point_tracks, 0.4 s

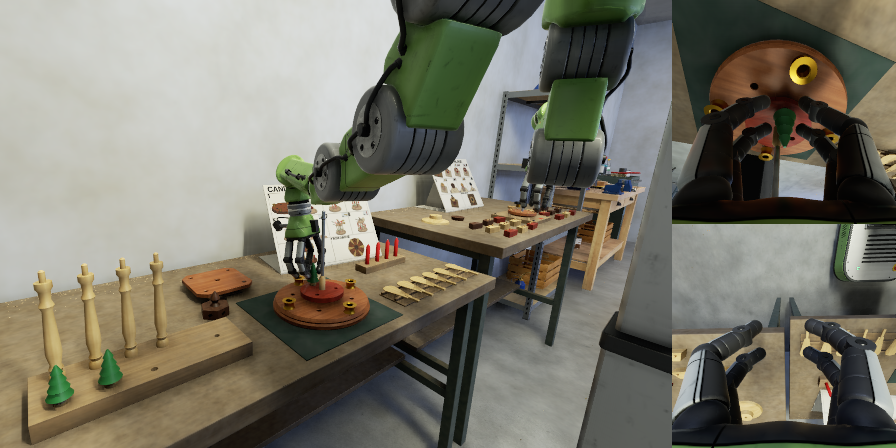R 610 -63 1033, -5 97 22, -74 11 -66, 46, tips 18 -31 147, 18 31 146, -18 31 146, -18 -31 146. L -74 123 875, 11 99 13, 51 -17 84, 30, tips 18 23 147, 18 -23 147, -18 -22 146, -18 23 146. Base. Camera 1160, 5 -97 -22
0: (540.7, 163.0, 1.006)
1: (537.3, 201.8, 1.055)
2: (529.8, 203.4, 1.011)
3: (0.018, -0.031, 0.147)
4: (0.018, 0.031, 0.146)
5: (-0.018, 0.031, 0.146)
6: (-0.018, -0.031, 0.146)
10: (300.7, 224.7, 0.860)
11: (311.9, 267.4, 0.896)
12: (300.6, 273.0, 0.854)
13: (0.018, 0.023, 0.147)
14: (0.018, -0.023, 0.147)
15: (-0.018, -0.022, 0.146)
16: (-0.018, 0.023, 0.146)
base: (0.000, 0.000, 0.000)

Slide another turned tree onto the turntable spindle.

0: (540.6, 163.0, 1.006)
1: (537.2, 201.9, 1.055)
2: (529.7, 203.5, 1.010)
3: (0.018, -0.032, 0.147)
10: (294.2, 210.5, 0.837)
11: (305.6, 254.4, 0.878)
12: (295.6, 259.9, 0.833)
15: (-0.018, -0.023, 0.146)
